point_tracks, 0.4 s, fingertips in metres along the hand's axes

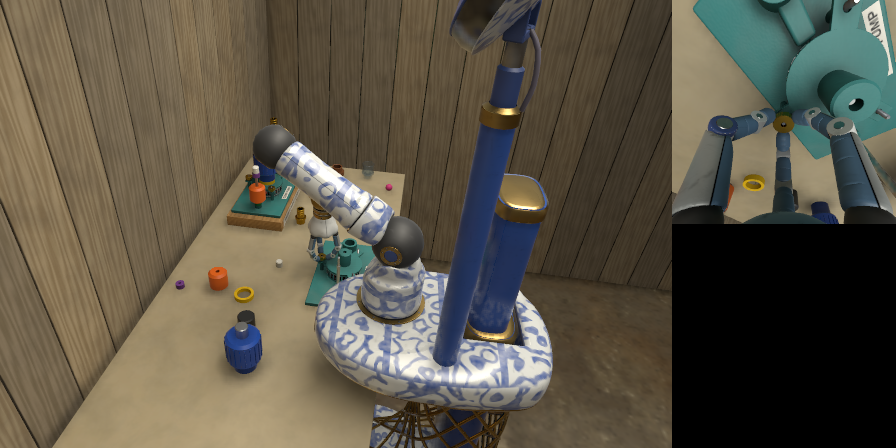R -42 93 1550, -3 82 58, 27 56 -78, 24, tips 0 -20 147, 16 11 147, -18 9 147. Base. Camera 1042, 3 -82 -57
0: (322.1, 221.5, 1.481)
1: (319.7, 249.0, 1.567)
2: (323.2, 257.7, 1.533)
3 thumb: (0.000, -0.020, 0.147)
4 index: (0.016, 0.011, 0.147)
5 middle: (-0.018, 0.009, 0.147)
base: (0.000, 0.000, 0.000)

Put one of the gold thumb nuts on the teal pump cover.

0: (322.3, 219.6, 1.477)
1: (314.2, 249.6, 1.553)
2: (328.9, 253.5, 1.540)
3 thumb: (0.000, -0.023, 0.147)
4 index: (0.019, 0.012, 0.147)
5 middle: (-0.020, 0.012, 0.146)
